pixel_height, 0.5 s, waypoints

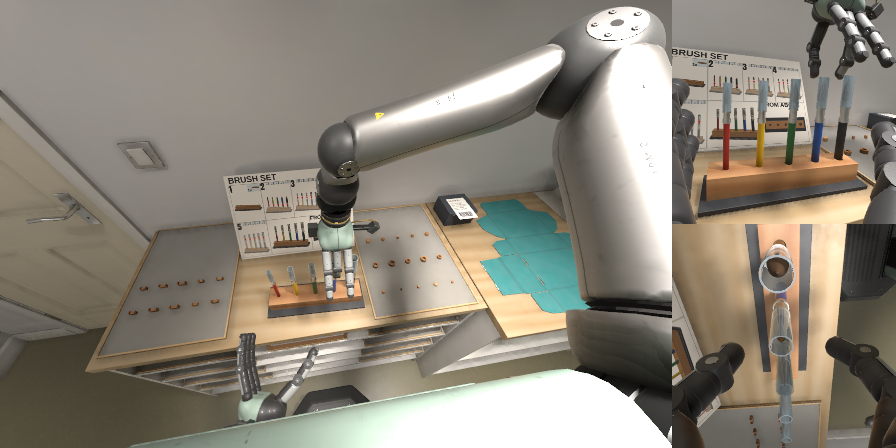R -7 479 311, -4 100 -2, 15 -1 -99, 60, tips 0 -39 145, 23 102 129, 0 38 146, -23 102 129. L -124 539 122, 19 -31 93, 98 0 -20, 126, tips 0 76 145, 23 -74 147, 0 -74 147, -23 -74 147. Base. Head -8 48. Camera 702, 0 74 67, 100 0 0

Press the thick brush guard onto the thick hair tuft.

R356246285502501497510t500495500i500500500m500504500r500500500 L278348164500500500500t500500500i500499500m500500500r500500500 B500500500
